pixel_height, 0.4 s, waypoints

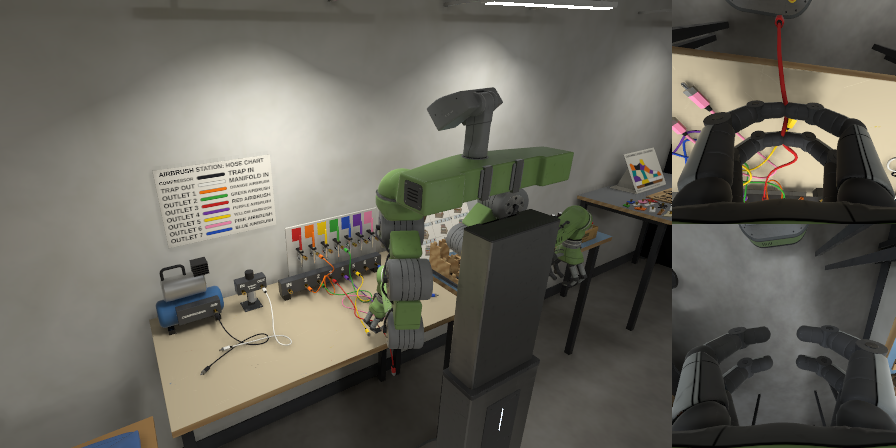R 815 787 1271, 0 100 0, -41 0 91, 25, tips 18 -21 131, 18 21 130, -18 21 131, -18 -21 131. L 131 935 1220, -13 97 19, -82 0 -57, 0, tips 18 6 130, 18 -5 130, -18 -6 131, -18 5 130. Base. Camera 982, -1 39 92, 100 3 0

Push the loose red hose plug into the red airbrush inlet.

R562281195500500500499t500500500i500501500m500500500r500499500 L359295159491542496500t500484487i500525479m500526478r500474479 B500500500
